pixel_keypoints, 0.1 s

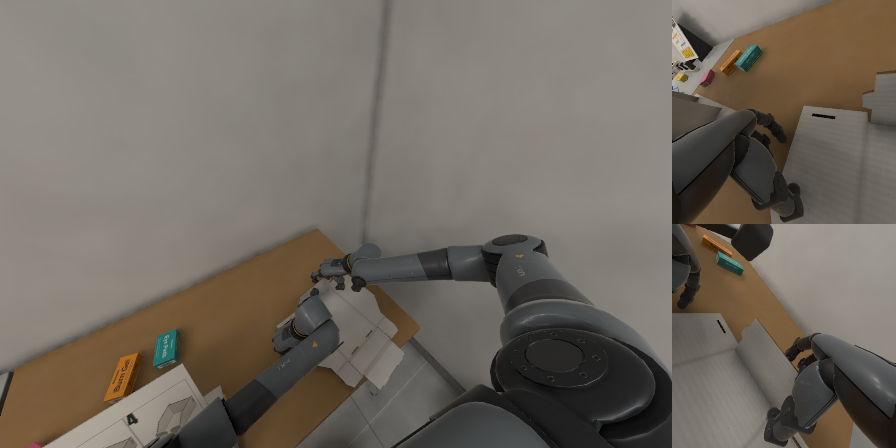R -31 217 812, -13 72 68, -93 -33 17, 39, tips 17 8 116, 27 84 117, 6 44 75, -13 40 67. L -128 378 699, 18 75 64, 98 -19 -5, 38, tips 17 -9 115, 27 -84 117, 6 -44 75, -13 -40 67. Base. Camera 760, 0 -77 -64

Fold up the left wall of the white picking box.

R495563510500598505482588509t500500499i500500500m500501505r500500500 L448653515467676514452681513t500500499i500500500m500500499r500500500 B500500500
